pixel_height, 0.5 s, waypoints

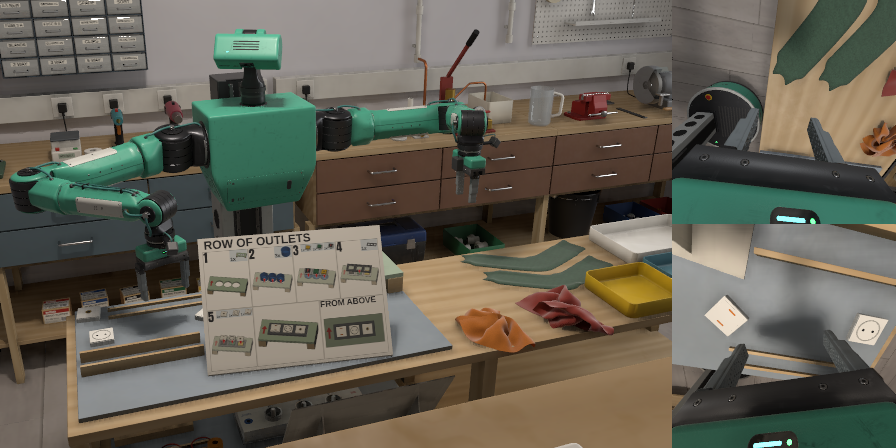R -411 827 1562, 0 100 0, -76 0 -65, 98. L 372 730 1953, -1 100 -1, 33 -1 -94, 64. Base. Camera 942, 0 39 92, 100 0 0

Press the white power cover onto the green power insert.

R104310087500539500500 L465193212500500500500 B500500500
